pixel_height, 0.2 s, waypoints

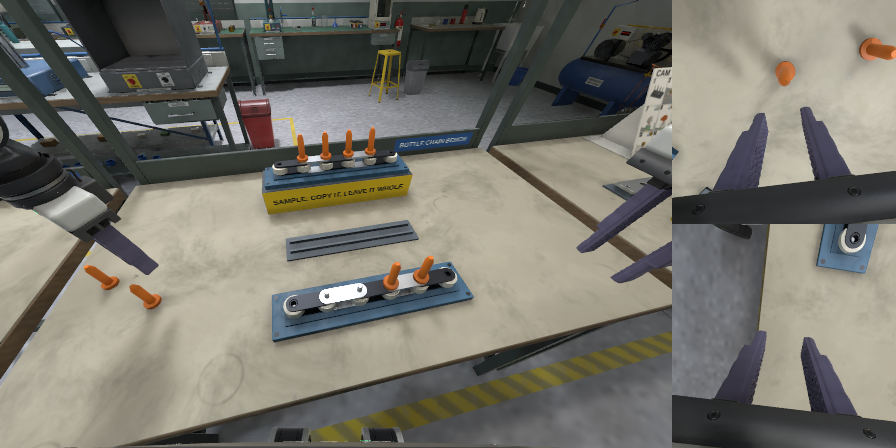R 388 265 184, 0 100 0, -20 0 98, 40. L -361 345 235, 6 100 4, -89 4 44, 38. Base. Camera 452, 0 72 69, 100 0 0

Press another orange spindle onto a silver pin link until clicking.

R607258187500499500500 L093257104496477505499 B500500500
